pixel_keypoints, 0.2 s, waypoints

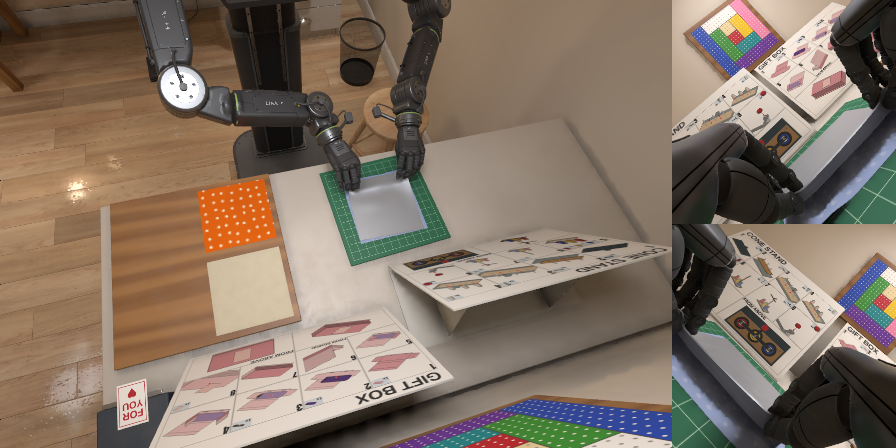R 47 -98 869, 23 78 58, 45 44 -78, 0, tips 13 32 105, 17 42 106, 3 42 106, -10 39 102, -23 40 92. L 165 -127 890, -5 84 53, -4 -54 84, 0, tips 13 -33 105, 19 -44 106, 2 -42 106, -11 -39 102, -24 -40 92. Base. Camera 1633, 6 -40 -91

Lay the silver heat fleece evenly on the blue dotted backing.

R507374499t501518493i499489495m501494497r500500500l500501500 L570354500561421504564427497t501484494i498509496m502505497r500500500 B500500500
